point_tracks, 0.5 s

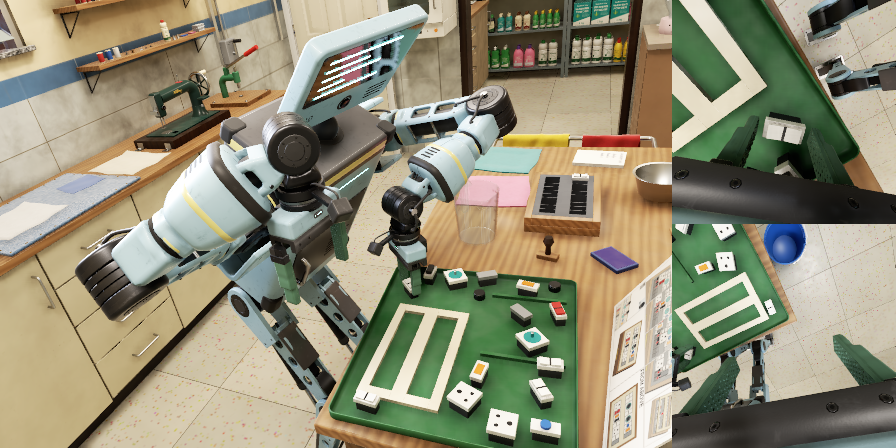R -27 74 755, 16 86 48, -59 47 -66, 110. L 176 139 1192, 15 87 48, -30 -42 86, 58. Base. Camera 757, -16 -86 -48
0: (302.2, 201.4, 0.698)
1: (342.1, 250.0, 0.798)
2: (289.4, 296.3, 0.712)
10: (404.7, 238.2, 1.135)
11: (402.2, 273.0, 1.225)
12: (416.2, 289.9, 1.158)
base: (0.000, 0.000, 0.000)

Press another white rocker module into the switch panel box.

10: (404.2, 238.7, 1.135)
11: (405.6, 277.5, 1.208)
12: (412.4, 285.7, 1.176)
